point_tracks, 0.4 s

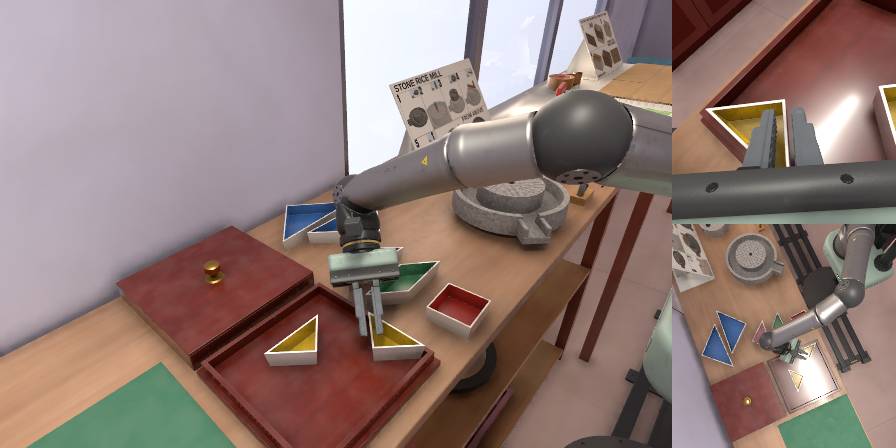R 56 164 673, 10 95 -30, -99 12 5, 13. Base. Camera 554, -5 -85 -52
0: (361.1, 253.1, 0.709)
1: (380.7, 325.5, 0.672)
2: (359.7, 327.8, 0.674)
base: (0.000, 0.000, 0.000)

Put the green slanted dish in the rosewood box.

0: (375.7, 219.0, 0.721)
1: (387.7, 289.6, 0.682)
2: (366.9, 290.0, 0.687)
